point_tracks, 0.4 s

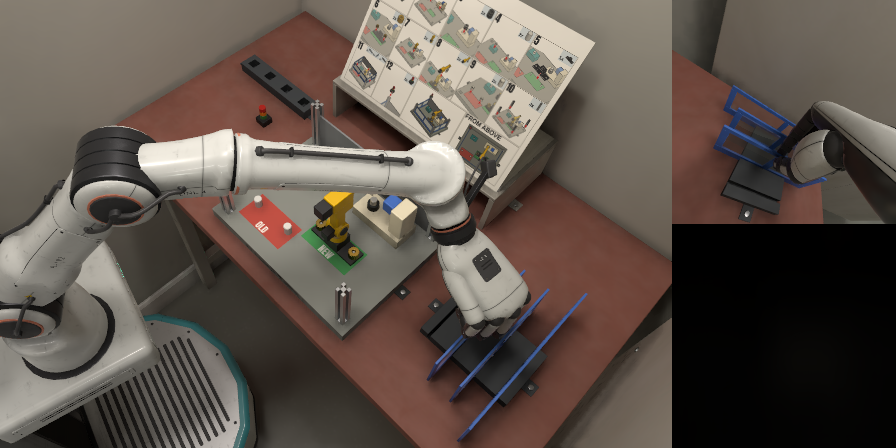R 244 154 918, 3 58 81, 63 62 -47, 0, tips 21 56 176, 23 75 178, 9 62 98, -14 57 87, -30 57 79. Base. Camera 956, 0 -53 -85
0: (495.5, 279.2, 0.820)
1: (476.3, 310.6, 0.923)
2: (485.2, 319.0, 0.913)
3: (0.021, 0.056, 0.176)
4: (0.023, 0.075, 0.178)
5: (0.009, 0.062, 0.098)
6: (-0.014, 0.057, 0.087)
7: (-0.030, 0.057, 0.079)
base: (0.000, 0.000, 0.000)

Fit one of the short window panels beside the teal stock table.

0: (501.4, 267.2, 0.790)
1: (480.8, 301.0, 0.892)
2: (490.1, 309.6, 0.883)
3: (0.023, 0.077, 0.168)
4: (0.027, 0.053, 0.169)
5: (0.009, 0.062, 0.092)
6: (-0.014, 0.059, 0.081)
7: (-0.030, 0.058, 0.074)
